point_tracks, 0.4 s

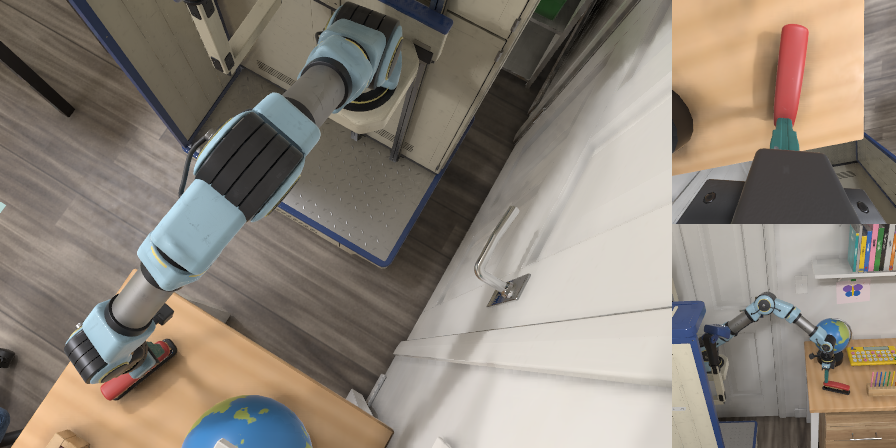R -327 231 995, 1 22 97, -65 -74 17, 0. Camera 1818, 0 -22 -97
0: (131.1, 349.9, 0.878)
1: (158.7, 354.0, 0.993)
2: (152.2, 345.4, 0.996)

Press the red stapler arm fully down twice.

0: (133.5, 349.6, 0.886)
1: (160.5, 353.9, 1.002)
2: (154.1, 345.4, 1.005)
